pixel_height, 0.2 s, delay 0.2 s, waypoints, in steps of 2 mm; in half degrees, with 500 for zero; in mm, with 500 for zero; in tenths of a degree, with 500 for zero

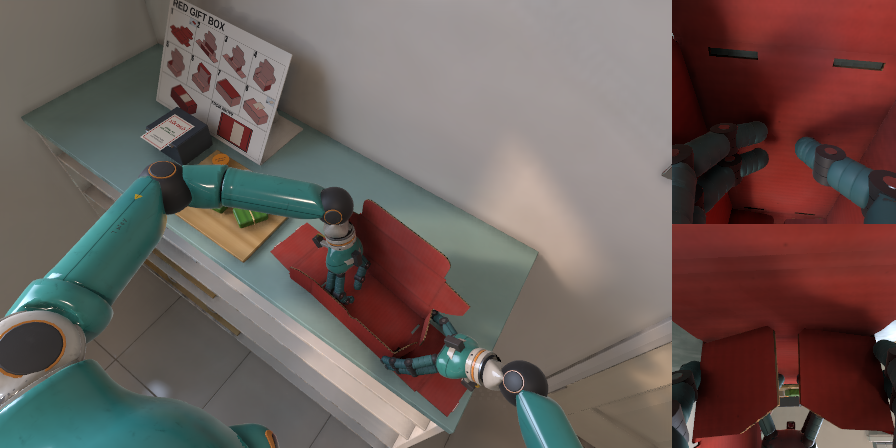R 209 794 270, -56 64 53, -68 1 -73, 126, tips 0 -69 147, 12 74 146, -12 77 143. L 89 805 376, 23 93 -29, 68 6 73, 19, tips 0 17 142, 12 -20 143, -12 -19 144. Base. Camera 1645, 5 82 56, 100 -7 0

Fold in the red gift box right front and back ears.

R410336425500500501492t500502501i500491504m500502499 L351290417500499500532t500518503i500481506m500489502 B500500500
